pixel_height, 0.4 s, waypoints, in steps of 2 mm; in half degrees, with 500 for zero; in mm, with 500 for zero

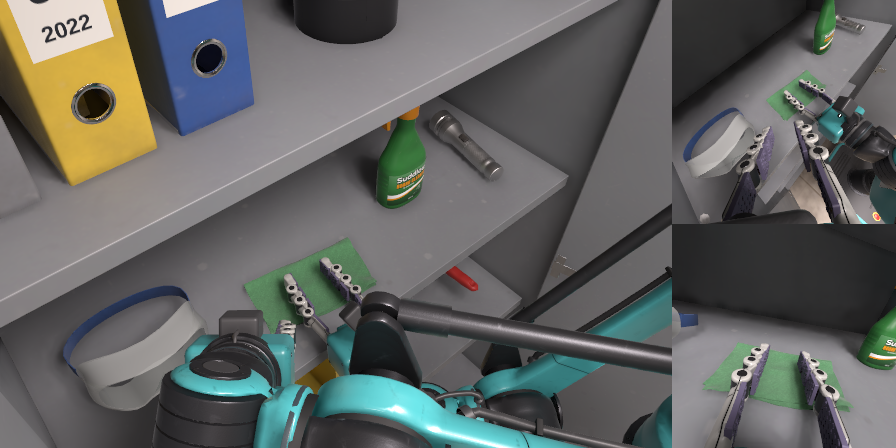R -33 640 503, -51 11 86, 86 0 51, 44. L -78 530 343, 0 70 71, 100 0 1, 32. Camera 1773, 0 72 69, 100 0 0

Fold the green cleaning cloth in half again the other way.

R311285559503500502489 L261334622500500500500
